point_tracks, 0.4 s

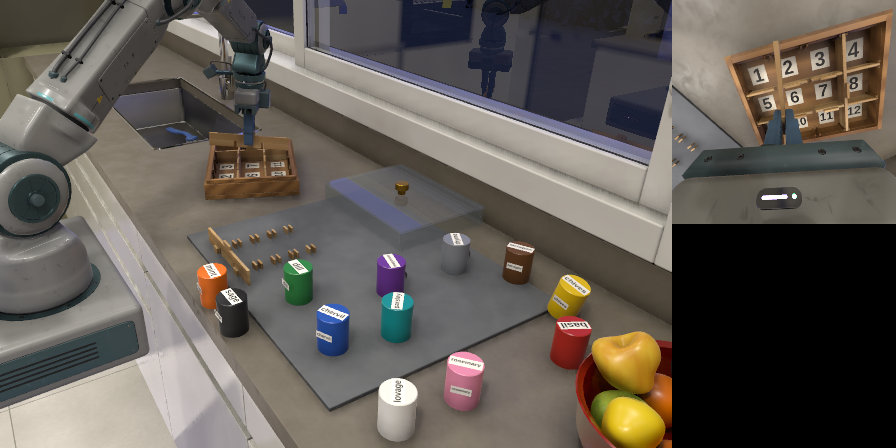R -197 -194 1348, -7 89 46, 2 -46 89, 5. Base. Camera 563, 0 -89 -46
0: (248.4, 85.1, 1.293)
1: (247.4, 139.4, 1.337)
2: (249.0, 135.8, 1.359)
base: (0.000, 0.000, 0.000)

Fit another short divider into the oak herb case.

0: (250.0, 90.2, 1.353)
1: (249.6, 141.8, 1.398)
2: (249.6, 139.0, 1.416)
